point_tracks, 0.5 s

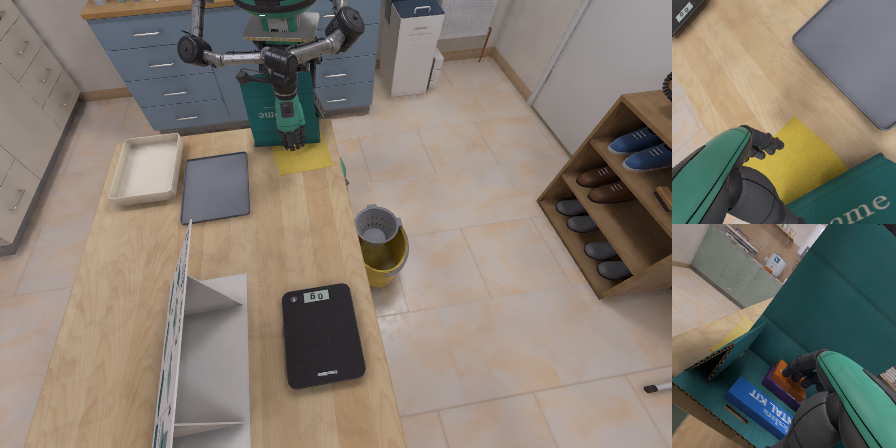R -170 -358 1143, 10 83 56, 18 54 -83, 90, tips 15 -6 124, 21 98 125, 4 100 125, -12 98 122, -28 96 106. L -149 -290 984, -6 -1 100, -11 -99 -2, 96, tips 15 14 121, 21 -104 125, 4 -107 125, -13 -107 121, -28 -105 102. Base. Camera 1657, -2 -55 -83
0: (280.0, 85.1, 1.076)
1: (285.7, 117.1, 1.189)
2: (287.5, 125.8, 1.098)
3: (0.015, -0.006, 0.124)
4: (0.021, 0.098, 0.125)
5: (0.004, 0.100, 0.125)
6: (-0.012, 0.098, 0.122)
7: (-0.028, 0.096, 0.106)
10: (281.7, 114.2, 0.865)
11: (283.6, 108.0, 0.983)
12: (287.7, 146.2, 0.985)
13: (0.015, 0.014, 0.121)
14: (0.021, -0.104, 0.125)
15: (0.004, -0.107, 0.125)
16: (-0.013, -0.107, 0.121)
17: (-0.028, -0.105, 0.102)
base: (0.000, 0.000, 0.000)

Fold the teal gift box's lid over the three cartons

0: (280.3, 87.5, 1.080)
1: (285.9, 119.1, 1.188)
2: (287.6, 127.5, 1.112)
3: (0.015, 0.010, 0.126)
4: (0.021, 0.093, 0.126)
5: (0.004, 0.080, 0.125)
6: (-0.012, 0.099, 0.122)
10: (279.8, 115.1, 0.866)
11: (282.4, 108.2, 0.985)
12: (286.5, 146.5, 0.988)
13: (0.015, 0.008, 0.123)
14: (0.021, -0.101, 0.126)
15: (0.004, -0.104, 0.125)
16: (-0.013, -0.103, 0.121)
17: (-0.028, -0.103, 0.103)
base: (0.000, 0.000, -0.001)
